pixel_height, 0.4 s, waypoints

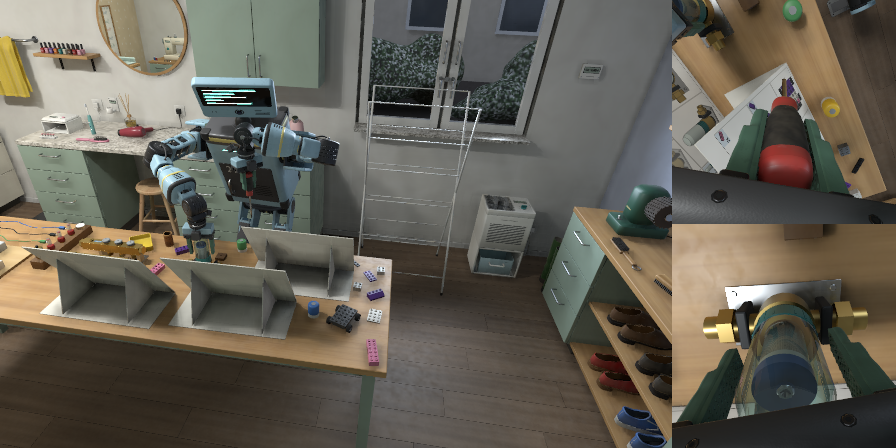R -512 950 1338, 0 100 0, 100 0 2, 74. L -319 696 1428, 0 100 0, 75 0 66, 29. Base. Camera 1057, 2 52 86, 100 -3 0

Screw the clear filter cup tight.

R201250108500403499500 L248184362500500500471 B500500500
